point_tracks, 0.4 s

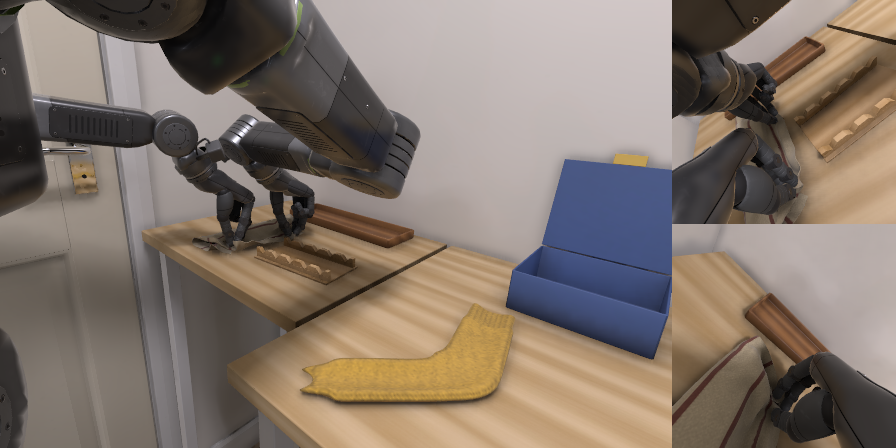R -96 12 810, 5 97 25, 68 -22 70, 4, tips 15 37 124, 24 61 125, 6 52 125, -10 40 66, -21 39 60. L -193 29 722, -3 98 21, -67 13 -73, 0, tips 13 -37 125, 23 -45 124, 6 -48 126, -10 -43 56, -22 -42 51. Base. Camera 273, 3 -95 -30
0: (286.0, 173.1, 0.780)
1: (286.5, 229.8, 0.801)
2: (295.1, 227.2, 0.818)
3: (0.015, 0.037, 0.124)
4: (0.024, 0.061, 0.125)
5: (0.006, 0.052, 0.125)
6: (-0.010, 0.040, 0.066)
7: (-0.021, 0.039, 0.060)
10: (233.2, 175.5, 0.698)
11: (230.4, 238.7, 0.715)
12: (239.4, 237.0, 0.729)
13: (0.013, -0.037, 0.125)
14: (0.023, -0.045, 0.124)
15: (0.006, -0.048, 0.126)
16: (-0.010, -0.043, 0.056)
17: (-0.022, -0.042, 0.051)
base: (0.000, 0.000, 0.000)

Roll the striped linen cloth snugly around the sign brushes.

0: (284.7, 174.1, 0.779)
1: (285.8, 230.8, 0.800)
2: (292.8, 228.7, 0.814)
3: (0.015, 0.044, 0.125)
4: (0.024, 0.052, 0.126)
5: (0.006, 0.047, 0.125)
7: (-0.021, 0.040, 0.060)
10: (233.3, 175.6, 0.698)
11: (230.5, 238.8, 0.715)
12: (239.7, 237.1, 0.730)
13: (0.017, -0.056, 0.119)
14: (0.021, -0.040, 0.122)
15: (0.006, -0.040, 0.121)
16: (-0.010, -0.044, 0.055)
17: (-0.021, -0.042, 0.051)
